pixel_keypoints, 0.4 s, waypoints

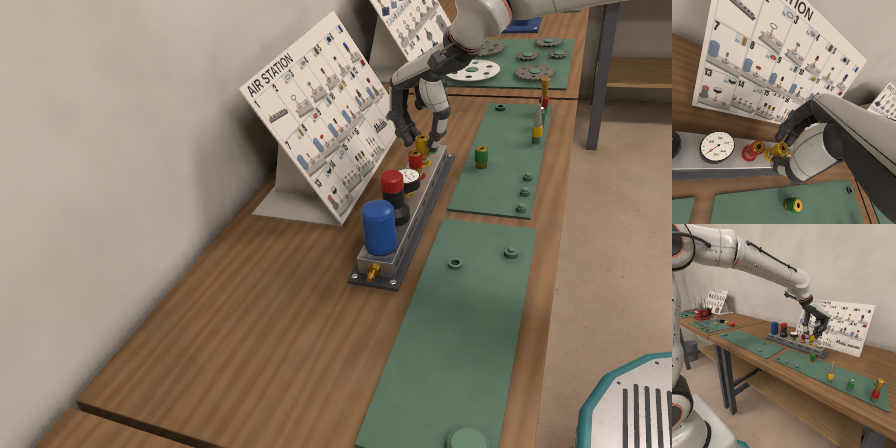R 163 -164 1059, 15 80 58, -67 -35 65, 30, tips 22 41 176, 34 92 178, 8 92 178, -14 57 89, -31 56 80. Base. Camera 598, -13 -80 -58

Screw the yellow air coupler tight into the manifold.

R582278500596369508574367493t500500500i500500500m500499500r500500504l500500504 B500500500
